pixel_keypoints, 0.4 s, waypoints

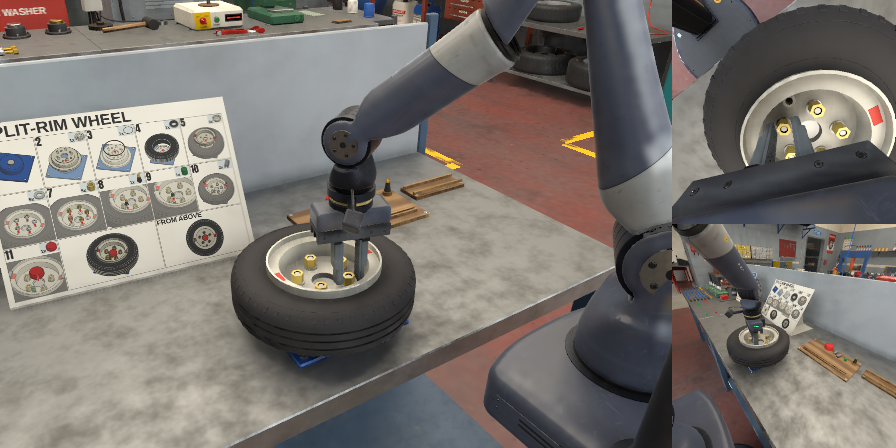R 20 77 875, -1 88 48, -96 13 -26, 23. Base. Camera 573, 2 -88 -48

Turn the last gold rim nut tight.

R514469501520569501503577500 B500500500
